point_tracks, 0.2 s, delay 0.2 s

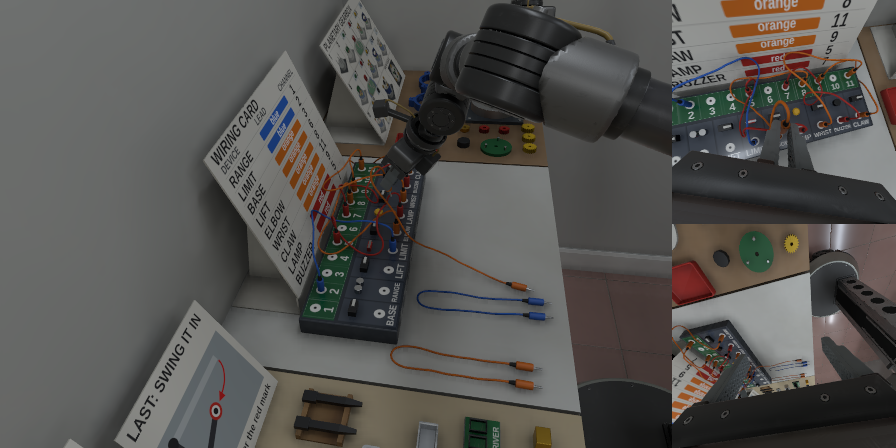R 389 -329 1151, -3 97 25, 97 8 -22, 100. L 102 -81 1011, -33 50 80, 61 -54 59, 11. Base. Camera 739, -8 -78 -63
0: (525.2, 6.8, 1.121)
1: (489.4, 66.8, 1.164)
2: (548.7, 67.9, 1.137)
10: (418.9, 139.0, 0.915)
11: (394.2, 175.3, 1.020)
12: (384.9, 183.5, 1.002)
base: (0.000, 0.000, 0.000)

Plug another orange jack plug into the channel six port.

0: (525.1, 6.8, 1.120)
1: (489.3, 66.8, 1.164)
2: (548.6, 67.9, 1.137)
10: (398.6, 148.8, 0.932)
11: (367.0, 172.2, 1.038)
12: (360.3, 177.0, 1.027)
